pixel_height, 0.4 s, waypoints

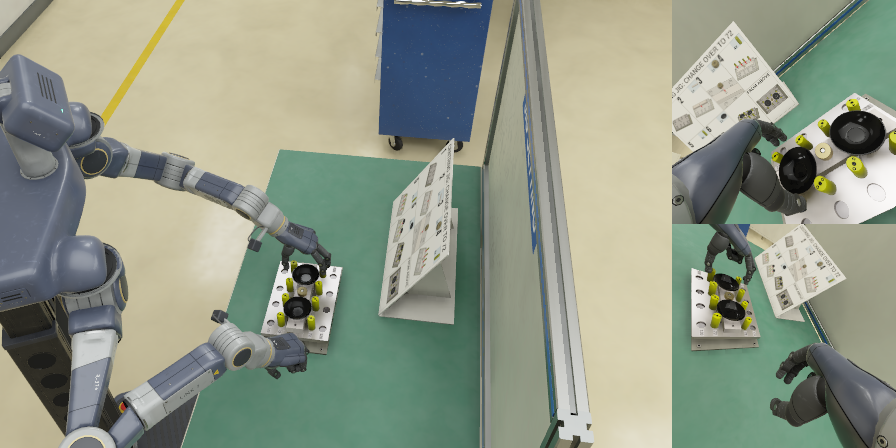R -131 1242 761, 0 100 0, 79 0 62, 28, tips 14 25 125, 24 68 125, 7 68 125, -10 40 66, -22 39 59. L -101 1302 1094, 6 100 -1, -99 6 16, 83, tips 15 2 124, 24 -95 126, 6 -96 125, -10 -40 66, -22 -39 60. Base. Camera 1394, -1 72 69, 100 2 0

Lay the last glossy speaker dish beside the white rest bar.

R284367152500501500500t500500500i500500500m500500500r500501500l500500500 L293253140500500499499t500500500i500500500m500499500r500500500l500500500 B500500500
